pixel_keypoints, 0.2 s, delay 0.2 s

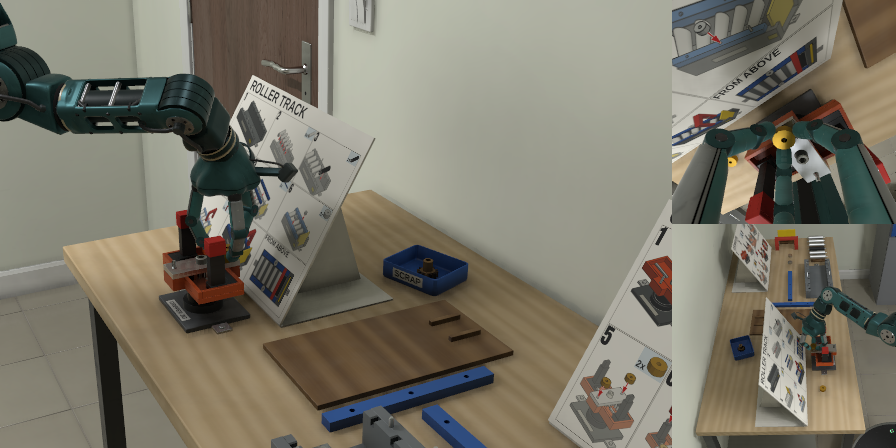R -160 34 1359, -1 92 38, -57 31 -76, 24, tips 0 -20 152, 18 10 152, -18 10 153. Base. Camera 646, 1 -92 -38

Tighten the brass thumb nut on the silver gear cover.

R390419500391522505393544495t500496500i504502500m496502500 B500500500
